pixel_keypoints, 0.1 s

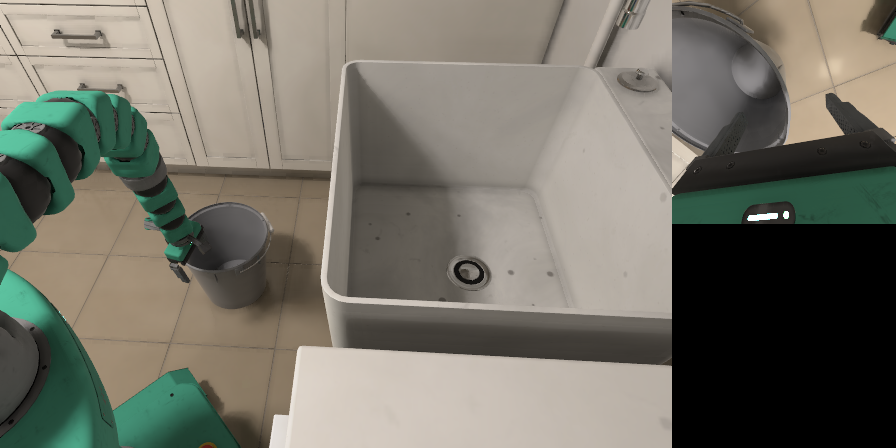R -393 103 1274, 4 57 82, -30 79 -54, 110. Camera 1317, -1 -67 -75

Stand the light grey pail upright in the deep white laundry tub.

R346518500370525500349583500
